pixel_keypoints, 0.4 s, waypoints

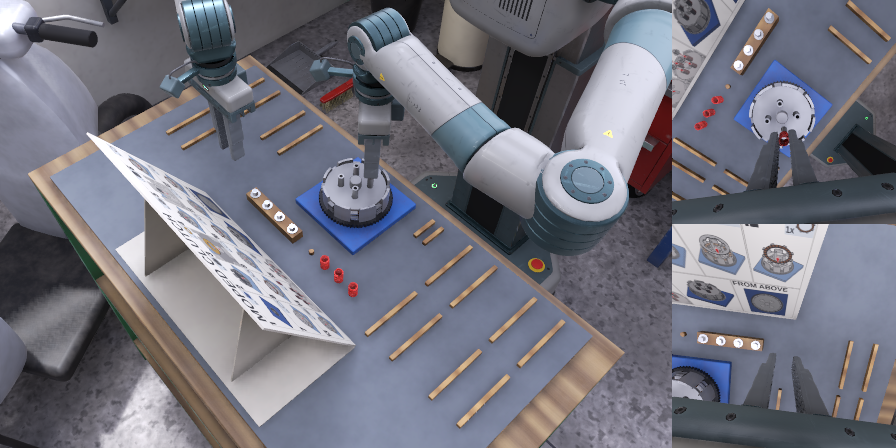R -188 -139 1095, 0 59 81, -65 -61 45, 26. L 61 -100 1045, 1 59 81, 6 -81 59, 16. Camera 909, -1 -59 -81

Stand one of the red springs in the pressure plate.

R385307500 L537339504534406502534425506
